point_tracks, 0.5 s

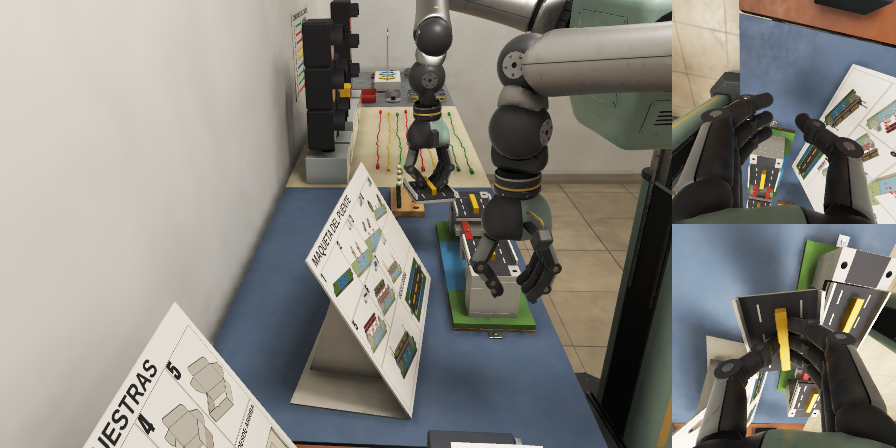R 210 -97 1261, 9 90 44, 98 -15 9, 6, tips 0 -13 145, 23 11 147, 0 11 147, -23 11 146. L 256 88 811, 10 90 43, -100 10 2, 25, tips 0 22 145, 23 -21 147, 0 -21 147, -23 -21 147. Base. Camera 636, -3 -90 -43
0: (426.7, 128.8, 1.208)
1: (422.1, 181.1, 1.260)
2: (433.4, 179.5, 1.262)
3: (0.000, -0.013, 0.145)
4: (0.023, 0.011, 0.147)
5: (0.000, 0.011, 0.147)
6: (-0.023, 0.011, 0.146)
10: (515.1, 208.7, 0.759)
11: (495.9, 285.3, 0.811)
12: (527.2, 282.4, 0.810)
13: (0.000, 0.022, 0.145)
14: (0.023, -0.021, 0.147)
15: (0.000, -0.021, 0.147)
16: (-0.023, -0.021, 0.147)
base: (0.000, 0.000, 0.000)

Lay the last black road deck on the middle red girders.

0: (454.3, 133.3, 1.161)
1: (449.9, 187.2, 1.212)
2: (459.2, 186.4, 1.212)
3: (0.000, 0.007, 0.135)
4: (0.023, 0.000, 0.142)
5: (0.000, -0.001, 0.142)
6: (-0.023, 0.001, 0.142)
10: (515.1, 208.5, 0.759)
11: (495.7, 285.1, 0.811)
12: (527.4, 282.2, 0.810)
13: (0.000, 0.023, 0.145)
